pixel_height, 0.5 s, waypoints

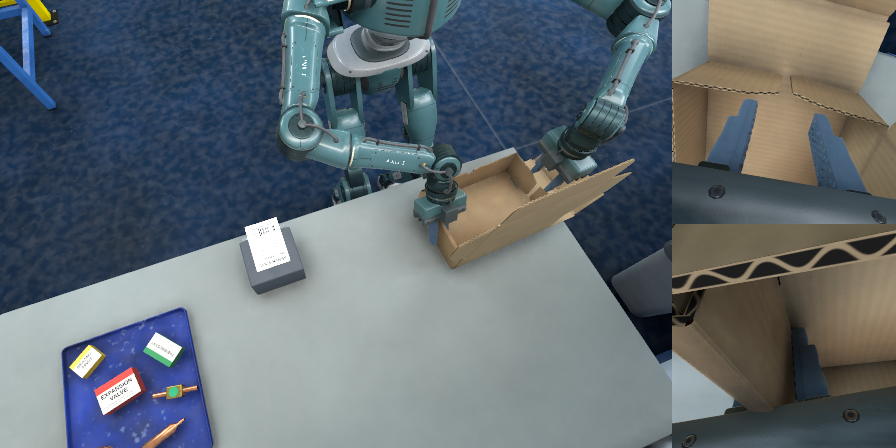R 238 853 353, 11 89 -43, 91 8 40, 14. L 479 770 469, 0 100 2, 38 2 -92, 43. Base. Camera 876, -1 91 42, 100 1 0

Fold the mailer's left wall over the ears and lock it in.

R437237020501501491486 L558168124499456499460 B500500500
